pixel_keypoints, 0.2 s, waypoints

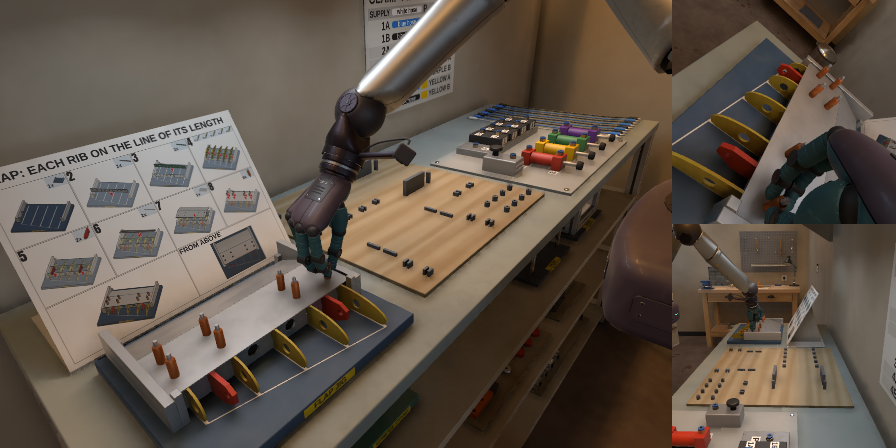R -15 64 677, 7 88 47, -68 39 -62, 2, tips 16 36 124, 24 54 125, 7 52 124, -11 43 56, -22 42 51. Base. Camera 444, -7 -89 -46

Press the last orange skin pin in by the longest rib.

R482454500496554502483566498t500498500i500502500m500502500r500500500l501500500 B500500500
